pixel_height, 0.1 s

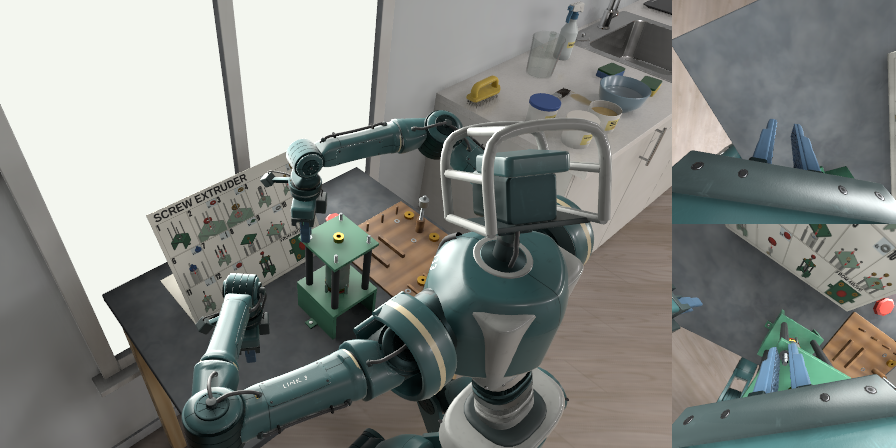R -49 843 878, 0 100 0, 9 0 100, 14. L -164 1006 675, -1 100 1, -13 -1 99, 22. Base. Camera 1090, 1 68 73, 100 -2 0

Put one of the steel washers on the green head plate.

R305233247500500500493 B500500500
